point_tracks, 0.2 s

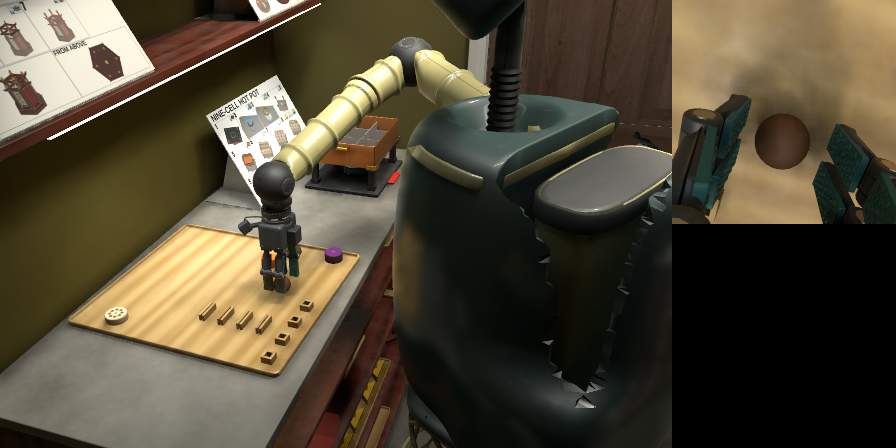R -121 117 1447, 3 88 47, 35 -45 82, 58. Base. Camera 828, -3 -88 -47
0: (276.7, 228.1, 1.391)
1: (273.0, 284.6, 1.416)
2: (287.8, 266.5, 1.479)
base: (0.000, 0.000, 0.000)

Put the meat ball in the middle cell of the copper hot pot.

0: (277.2, 231.2, 1.394)
1: (273.4, 287.5, 1.418)
2: (288.2, 269.3, 1.482)
